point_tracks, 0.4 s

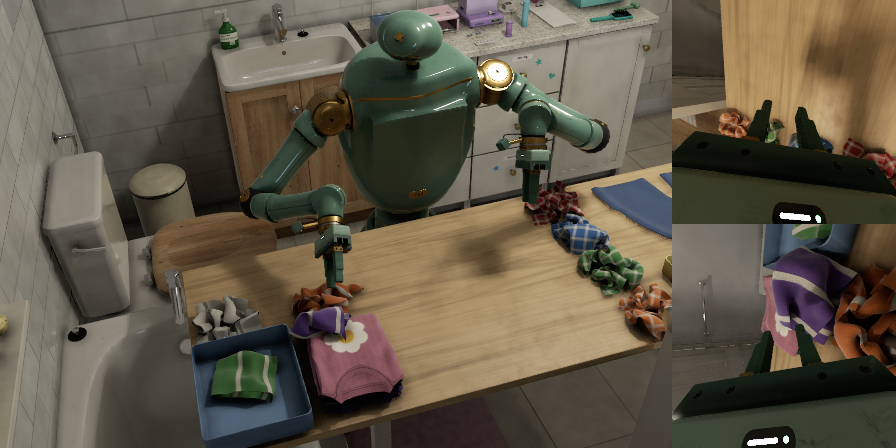R -3 133 1637, 6 92 -40, -43 38 82, 32. L 486 -65 1739, -2 99 13, -7 -13 99, 34. Base. Camera 1243, -7 -78 -62
0: (330.6, 232.4, 1.685)
1: (338.5, 275.7, 1.616)
2: (329.1, 282.7, 1.658)
10: (531.4, 148.9, 1.724)
11: (525.2, 196.0, 1.766)
12: (532.6, 198.0, 1.712)
base: (0.000, 0.000, 0.000)

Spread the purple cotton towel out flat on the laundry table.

0: (331.2, 240.4, 1.680)
1: (338.4, 284.8, 1.614)
2: (330.5, 290.5, 1.650)
10: (531.5, 148.9, 1.724)
11: (525.3, 196.1, 1.766)
12: (532.7, 198.0, 1.712)
